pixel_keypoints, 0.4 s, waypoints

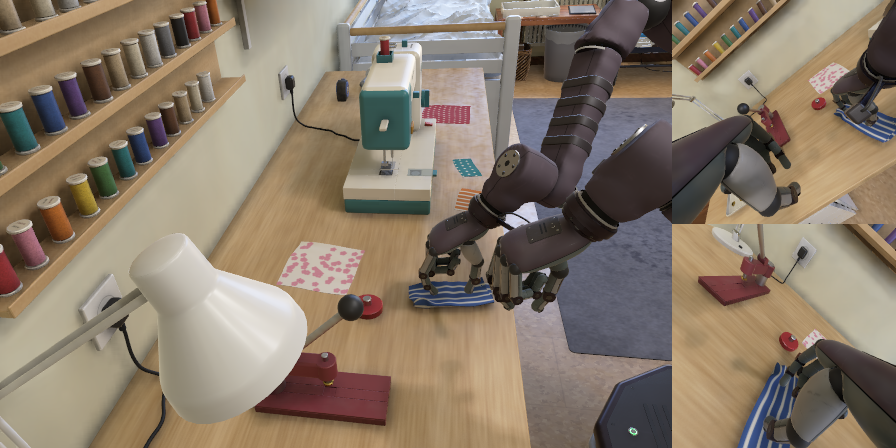R 209 116 965, 9 83 55, -99 5 9, 27, tips 15 12 139, 15 72 141, 6 35 80, -9 32 70, -23 31 62. L 257 107 729, 8 83 55, 98 4 -20, 8, tips 15 -24 140, 15 -60 140, 6 -35 80, -9 -32 70, -22 -32 62. Camera 674, -8 -83 -55

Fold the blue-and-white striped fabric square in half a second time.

R616526512t500500500i500500500m500500500r500500500l500500500 L696507500694616501677614499t500500500i500501500m500500500r500500500
